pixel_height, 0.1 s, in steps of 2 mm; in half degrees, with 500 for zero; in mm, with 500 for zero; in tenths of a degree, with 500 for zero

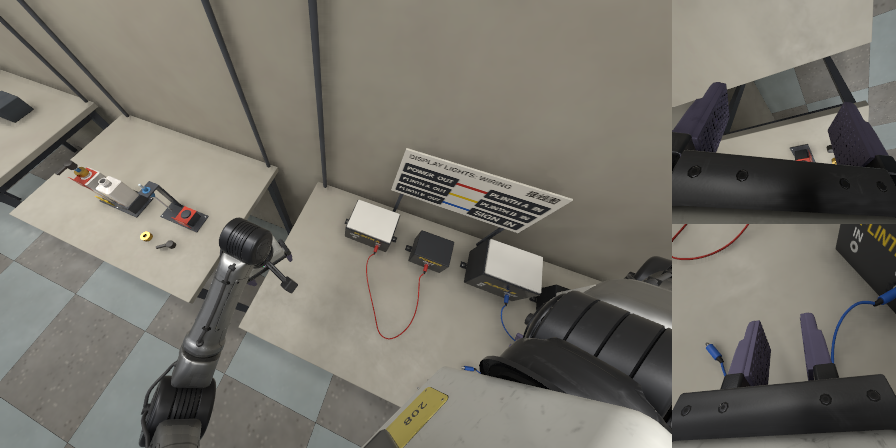R 519 778 -10, -60 50 63, 72 -1 69, 31. L -170 606 172, 0 100 0, -80 0 -60, 94. Base. Camera 1699, 0 90 43, 100 0 0

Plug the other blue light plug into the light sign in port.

R515354458499470500500 L268265547 B500500500
